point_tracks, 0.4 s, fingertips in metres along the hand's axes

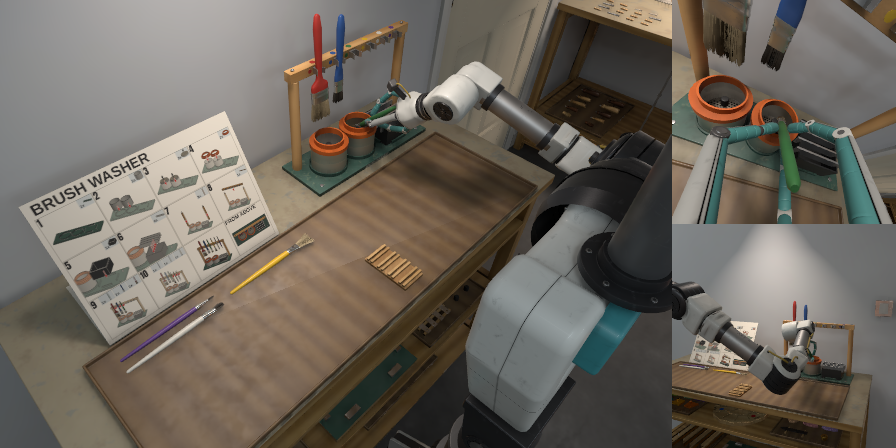R 96 -269 1275, -50 -5 87, 79 -44 43, 16, tips 0 -16 199, 11 6 198, -12 8 199. Base. Camera 851, 2 -70 -72
0: (401.2, 111.5, 1.171)
1: (367.2, 120.5, 1.268)
2: (377.9, 115.6, 1.283)
3 thumb: (0.000, -0.016, 0.199)
4 index: (0.011, 0.006, 0.198)
5 middle: (-0.012, 0.008, 0.199)
base: (0.000, 0.000, 0.000)

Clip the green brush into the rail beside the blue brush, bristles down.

0: (403.5, 111.7, 1.164)
1: (368.5, 122.8, 1.259)
2: (379.8, 112.8, 1.275)
3 thumb: (0.000, -0.019, 0.199)
4 index: (0.016, 0.009, 0.198)
5 middle: (-0.017, 0.011, 0.199)
